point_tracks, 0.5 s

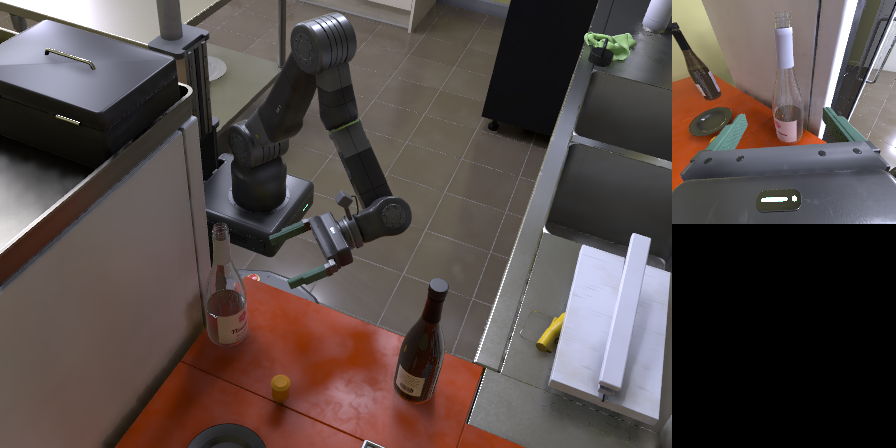R -98 70 1278, -92 39 -11, -35 -66 66, 110. Camera 1106, 7 -73 -68
0: (340.9, 235.0, 1.291)
1: (294.7, 283.2, 1.235)
2: (274.2, 236.5, 1.322)

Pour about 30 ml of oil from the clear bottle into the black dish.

0: (331.0, 263.2, 1.263)
1: (272.6, 305.1, 1.229)
2: (270.4, 255.0, 1.323)
